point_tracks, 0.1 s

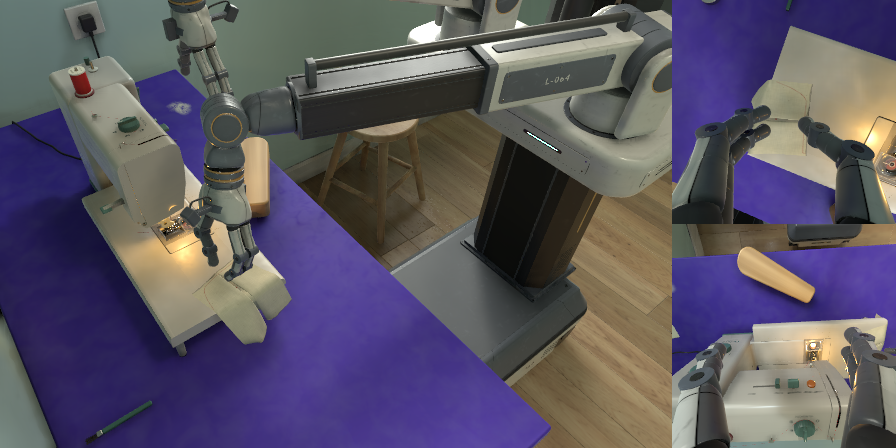R -238 -249 979, -1 69 72, 61 58 -55, 126, tips 0 -75 146, 12 74 147, -12 74 147. L -183 65 894, -10 87 48, -81 -35 47, 30, tips 0 24 146, 12 -23 147, -12 -23 147. Camera 826, 1 -69 -72
0: (190.3, 20.3, 0.892)
1: (184.1, 67.2, 1.019)
2: (222.6, 103.0, 0.939)
3: (0.000, -0.075, 0.146)
4: (0.012, 0.074, 0.147)
5: (-0.012, 0.074, 0.147)
10: (223.3, 197.0, 0.837)
11: (212.5, 256.8, 0.906)
12: (234.2, 268.4, 0.882)
13: (0.000, 0.024, 0.146)
14: (0.012, -0.023, 0.147)
15: (-0.012, -0.023, 0.147)

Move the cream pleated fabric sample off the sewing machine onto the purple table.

0: (190.4, 20.2, 0.892)
1: (184.1, 67.2, 1.019)
2: (222.6, 103.0, 0.939)
10: (223.6, 198.4, 0.841)
11: (212.9, 257.8, 0.910)
12: (234.8, 269.4, 0.886)
13: (0.000, 0.025, 0.146)
